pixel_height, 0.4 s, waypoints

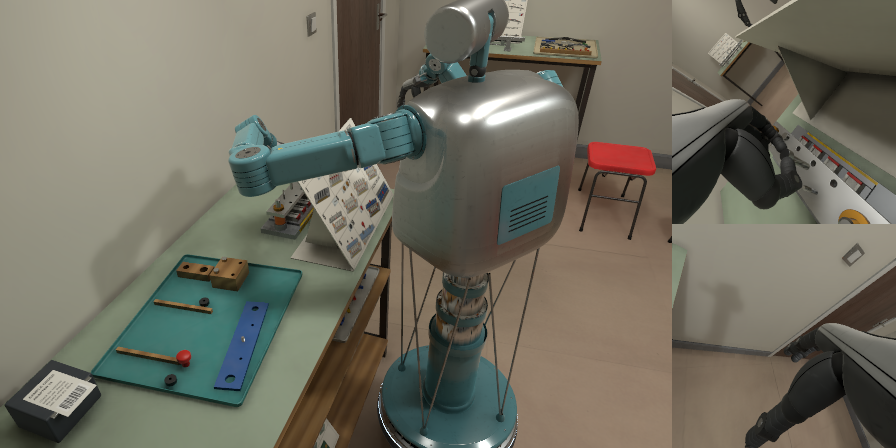R 233 655 1623, 0 100 0, -50 0 86, 96, tips 15 -12 123, 21 106 124, 4 106 125. L -162 742 1335, 4 100 2, -59 4 -81, 3, tips 18 -33 106, 18 -58 108, 6 -45 62. Base. Camera 898, -2 57 82, 100 3 0

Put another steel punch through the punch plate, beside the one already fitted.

R410110241500500500500 L298173138502529500497t500495497i501507497m500500500 B500500500
